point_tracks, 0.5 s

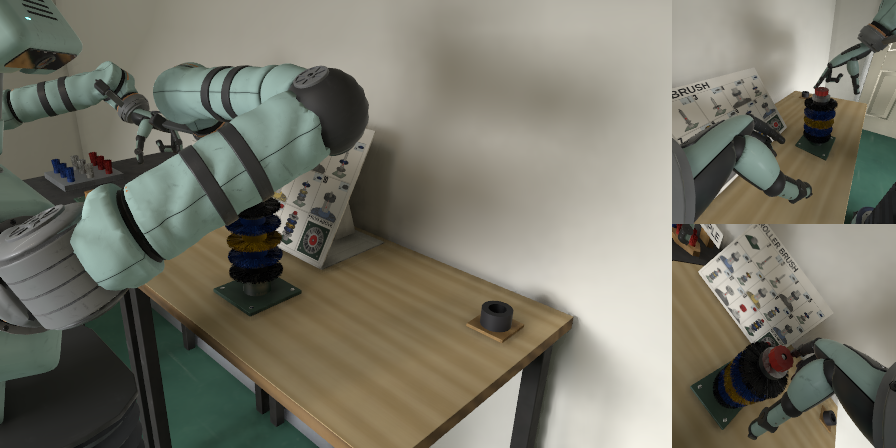R -162 -57 936, 0 92 39, 60 -31 73, 66, tips 13 -11 103, 13 99 99, 5 36 62. L -348 -131 1105, 10 95 -28, -99 6 -15, 41, tips 12 -2 104, 12 -76 106, 5 -37 62. Base. Camera 537, 0 -92 -39
0: (233.1, 117.9, 0.889)
1: (219.0, 196.1, 0.904)
2: (256.5, 182.3, 0.967)
3: (0.013, -0.011, 0.103)
4: (0.013, 0.099, 0.099)
5: (0.005, 0.036, 0.062)
10: (158.6, 102.9, 1.139)
11: (143.2, 157.7, 1.100)
12: (175.3, 156.4, 1.109)
13: (0.012, -0.002, 0.104)
14: (0.012, -0.076, 0.106)
15: (0.005, -0.037, 0.062)
base: (0.000, 0.000, 0.000)

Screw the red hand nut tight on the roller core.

0: (222.1, 120.8, 0.873)
1: (211.5, 200.0, 0.889)
2: (242.2, 186.5, 0.950)
3: (0.012, -0.011, 0.104)
4: (0.013, 0.079, 0.106)
10: (158.1, 102.6, 1.136)
11: (142.7, 157.5, 1.098)
12: (174.9, 156.1, 1.107)
13: (0.012, -0.003, 0.104)
base: (0.000, 0.000, -0.001)
